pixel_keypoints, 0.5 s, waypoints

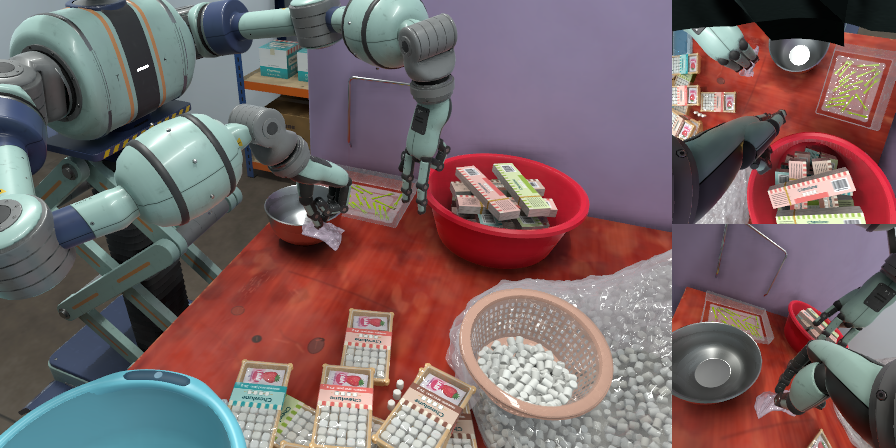R -21 -8 852, 1 83 55, 88 -28 40, 0, tips 15 38 124, 21 50 123, 5 35 74, -10 32 70. L 194 -109 869, 67 38 64, 56 -82 -10, 0, tips 55 -103 75, 27 -144 97, 5 -41 64, -18 -145 97. Camera 575, 0 -83 -55

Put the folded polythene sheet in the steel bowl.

R471347546470445545480440544t501503499i500497498m500499500r500500500 L572350500i500500500m500500500r500501500
